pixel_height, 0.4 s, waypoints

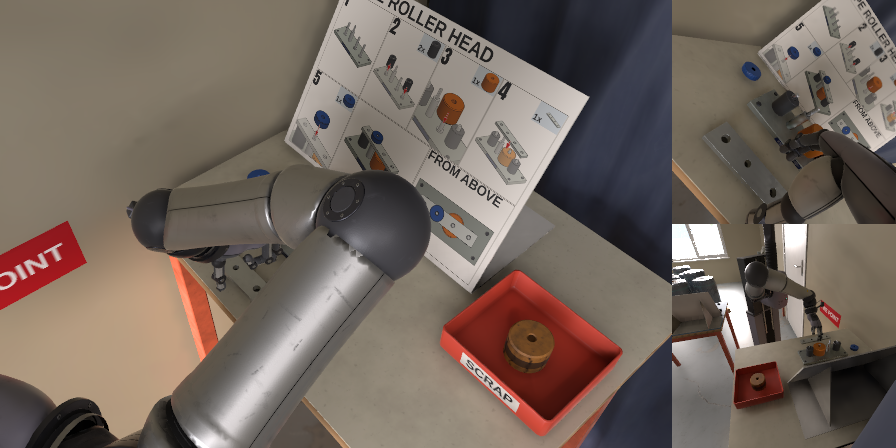R -123 711 554, 0 100 -1, 75 0 66, 69, tips 12 -2 104, 20 80 105, 5 80 105, -8 34 55. Base. Camera 747, 0 75 67, 100 0 0

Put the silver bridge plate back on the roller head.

R246269031500500500479t500512500i500489500m500488500r500500500 B500500500
